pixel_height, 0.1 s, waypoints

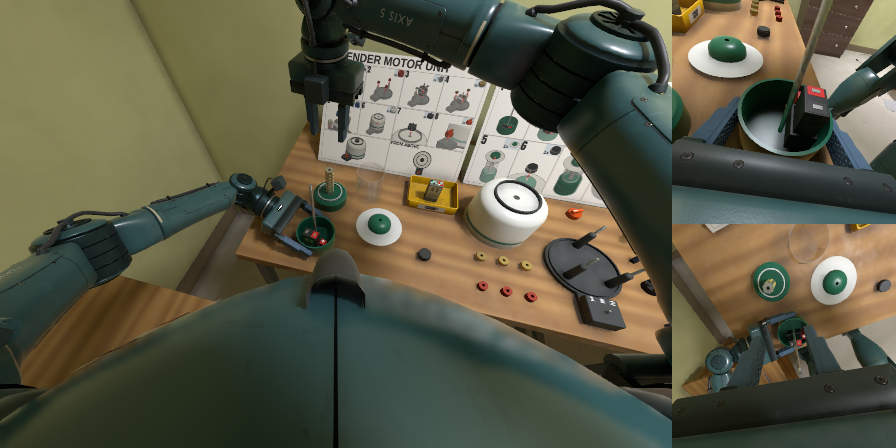R -15 296 424, 1 100 0, 91 -1 -40, 47. L -48 524 332, 84 38 -38, -41 0 -91, 91. Base. Head 0 55. Camera 551, 0 82 57, 100 0 0

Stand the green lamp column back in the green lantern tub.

R329147179499500501501 L316235027500500500490 B499500500 E500497
